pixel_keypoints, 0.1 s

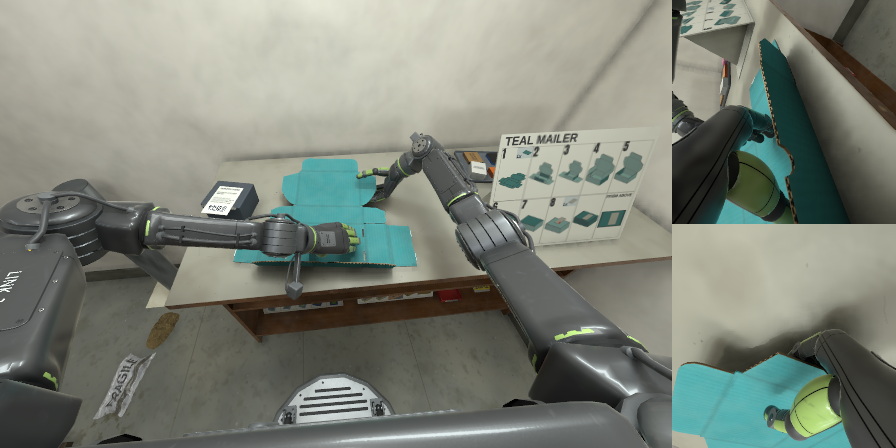R 85 -136 747, -95 1 32, 25 62 74, 34, tips 15 23 125, 21 71 126, 4 71 126, -12 72 122, -27 75 109. L -7 68 619, -3 20 98, -99 10 -5, 96, tips 14 12 123, 19 -105 124, 4 -106 126, -13 -107 122, -28 -104 102. Base. Head -4 49. Camera 1348, 0 -66 -75

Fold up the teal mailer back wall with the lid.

R562433500523428505526444495t500500500i500500500m500500500r500500500l500497501 L497532512475541509516536510t501500501i503497499m500500500r500500500l500500500 B500500500
